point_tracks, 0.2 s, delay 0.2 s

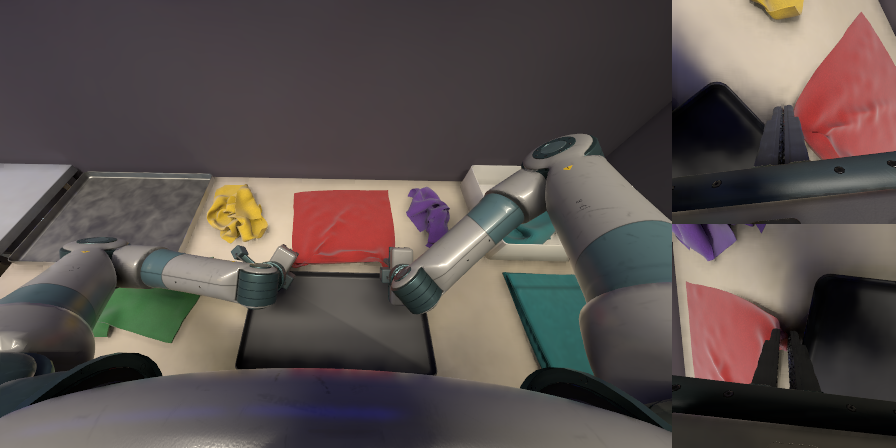R 153 120 705, 2 0 100, -2 100 0, 12. L -141 116 712, 2 0 100, 53 -85 -1, 3. Base. Camera 678, 0 -57 -82
0: (396.9, 272.4, 0.585)
1: (387.2, 258.5, 0.705)
2: (387.0, 269.5, 0.705)
10: (276.7, 270.0, 0.592)
11: (289.3, 258.7, 0.711)
12: (285.3, 265.3, 0.712)
base: (0.000, 0.000, 0.000)

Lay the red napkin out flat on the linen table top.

0: (397.2, 261.4, 0.593)
1: (387.0, 259.5, 0.713)
2: (387.8, 268.5, 0.708)
10: (276.8, 258.7, 0.599)
11: (288.9, 258.6, 0.718)
12: (284.4, 264.8, 0.714)
